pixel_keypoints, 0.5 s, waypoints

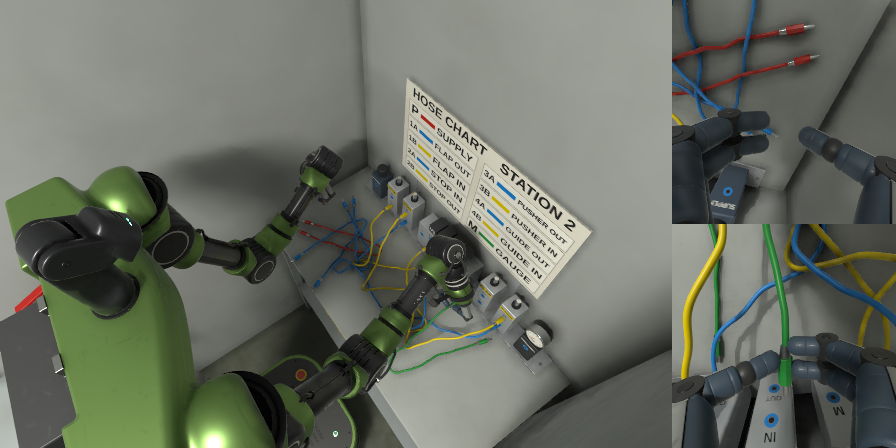R 331 234 1214, 10 52 85, -52 -70 49, 6, tips 0 -12 127, 12 11 130, -12 12 130. L -58 -93 1412, 10 52 85, -74 -53 41, 24, tips 0 21 130, 12 -20 131, -12 -20 131. Base. Camera 1277, -10 -52 -85

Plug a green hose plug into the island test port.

R615573541612602539608595535t500504498i500497498m500496498 L477423500476451502487463499t500500500i500500500m500500500
